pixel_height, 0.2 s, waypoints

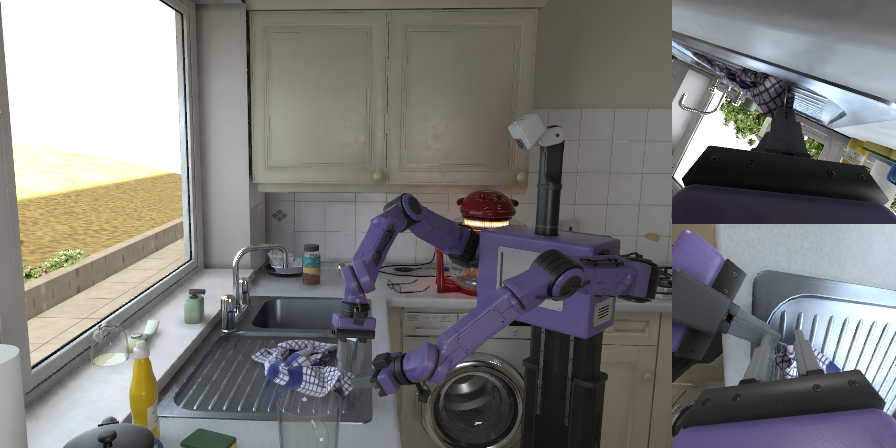R 34 535 1244, -10 98 -15, -96 -13 -24, 30. L 55 571 1246, -73 44 52, -43 28 -86, 2. Camera 634, 0 15 99, 100 0 0

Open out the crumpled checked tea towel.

R348361110500497500503 L357380062500500500498
